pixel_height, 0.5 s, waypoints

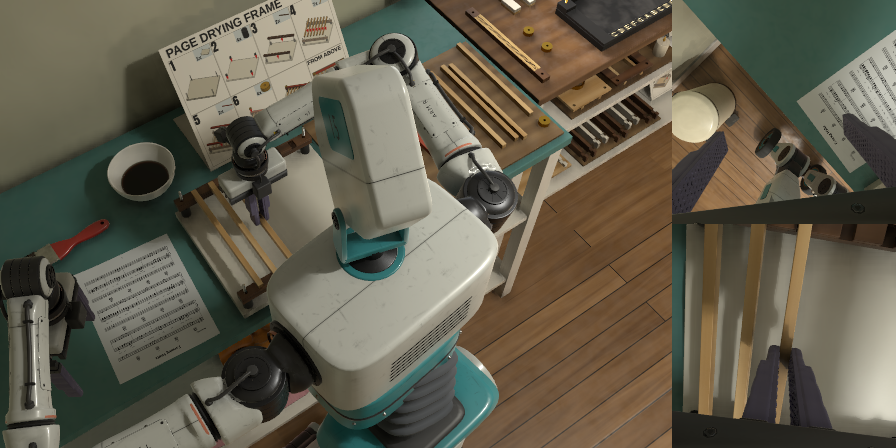R -184 1356 907, -1 100 0, 83 0 56, 11. L -458 1224 542, 0 100 0, -2 0 100, 128. Base. Camera 1438, -1 84 55, 100 2 0

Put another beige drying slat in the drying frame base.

R258215079499501499496 L079351214 B500500500
